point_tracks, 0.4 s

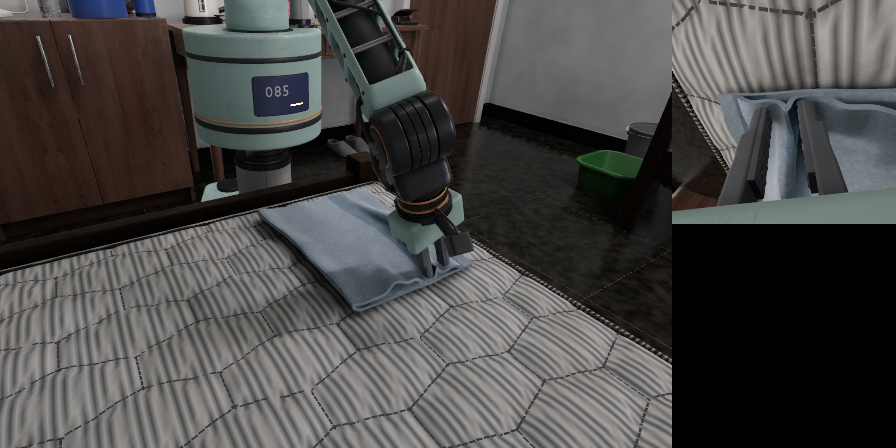R 146 69 598, 27 73 62, -81 53 -26, 20. Camera 914, 2 -87 -50
0: (423.7, 208.5, 0.524)
1: (445.4, 262.9, 0.604)
2: (424.7, 278.3, 0.593)

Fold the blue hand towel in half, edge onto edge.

0: (431.4, 204.1, 0.529)
1: (447.8, 262.7, 0.608)
2: (424.0, 278.2, 0.593)
